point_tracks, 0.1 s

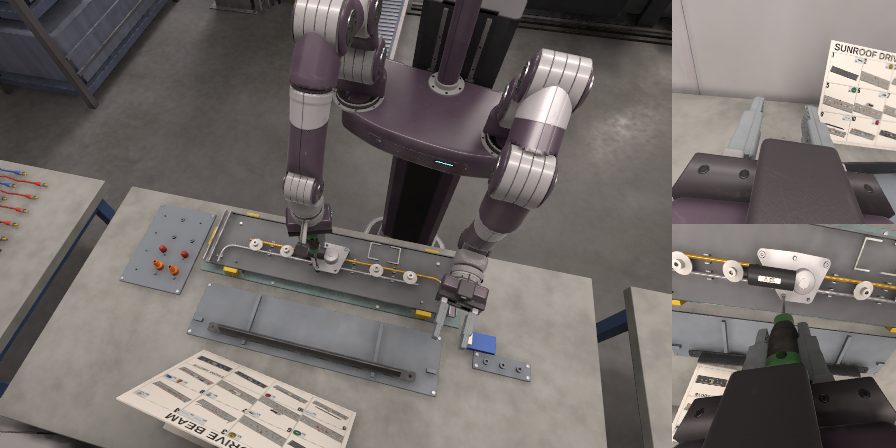R -55 40 909, 3 49 87, 100 -9 2, 31. L 231 232 779, -38 84 -39, -93 -32 21, 45. Base. Camera 1015, -2 -50 -87
0: (307.3, 213.7, 0.804)
1: (301.1, 240.8, 0.908)
2: (322.7, 238.8, 0.909)
10: (463.2, 283.9, 0.826)
11: (433.1, 331.1, 0.786)
12: (464.6, 343.2, 0.773)
base: (0.000, 0.000, 0.000)

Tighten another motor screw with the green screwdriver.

0: (307.5, 213.7, 0.803)
1: (307.8, 240.2, 0.907)
2: (316.3, 239.2, 0.908)
10: (463.2, 283.9, 0.826)
11: (433.2, 331.1, 0.786)
12: (464.6, 343.2, 0.773)
